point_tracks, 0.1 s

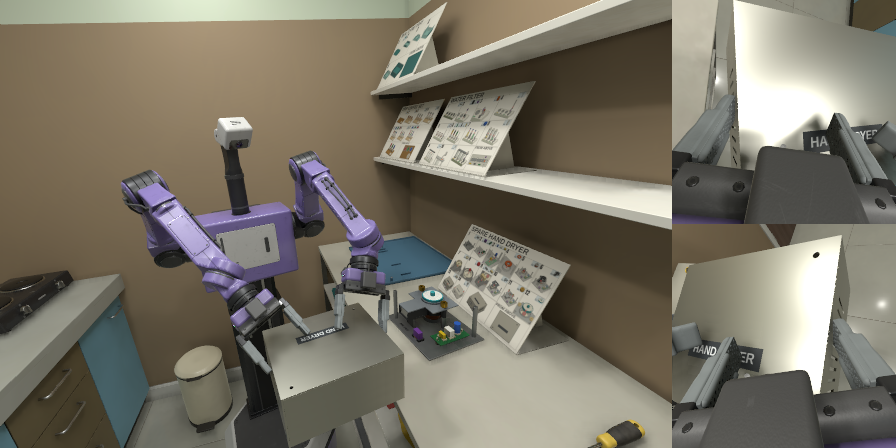R -103 258 631, 70 67 -24, -68 54 -49, 94. L 56 228 681, -8 93 -36, -96 -17 -22, 94. Base. Camera 682, -8 -95 -30
0: (248.4, 304.7, 0.659)
1: (305.3, 327.6, 0.659)
2: (263.3, 368.5, 0.603)
10: (362.5, 271.8, 0.724)
11: (335.5, 322.2, 0.669)
12: (383.5, 327.0, 0.694)
base: (0.000, 0.000, 0.000)

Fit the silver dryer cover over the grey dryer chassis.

0: (250.5, 303.1, 0.662)
1: (307.8, 324.1, 0.663)
2: (267.5, 365.7, 0.607)
10: (361.0, 271.6, 0.724)
11: (332.5, 321.0, 0.669)
12: (380.5, 327.4, 0.692)
base: (0.002, 0.000, 0.020)
